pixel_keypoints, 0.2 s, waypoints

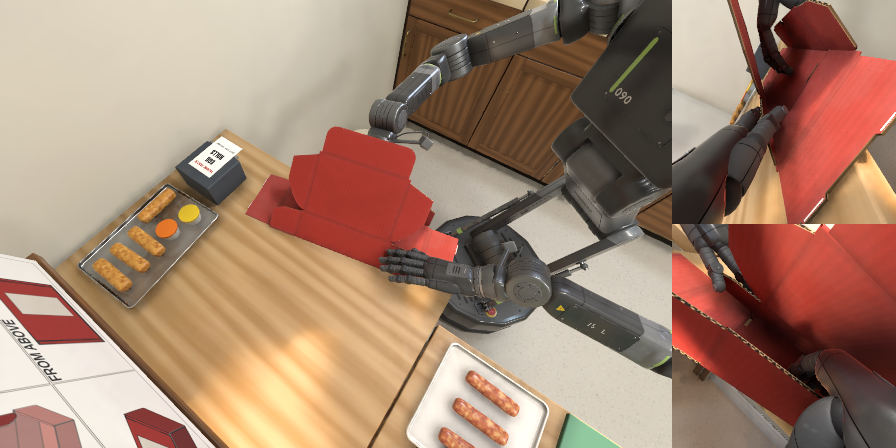R 77 -47 793, -9 65 76, -38 68 -63, 86, tips 15 -3 124, 21 97 125, 4 98 125, -12 98 121, -28 98 106. L 187 145 703, -39 57 72, 82 58 -2, 34, tips 58 -102 74, 27 -148 90, 4 -153 102, -18 -145 98, -40 -123 85. Base. Camera 1539, -1 -48 -88

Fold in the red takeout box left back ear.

R537425515535457512523495525t500500500i500500500m500497502r500499500l501499500 L615557512590601515573585513t497498500i503508510m500500500r500500500l500500500 B500500500
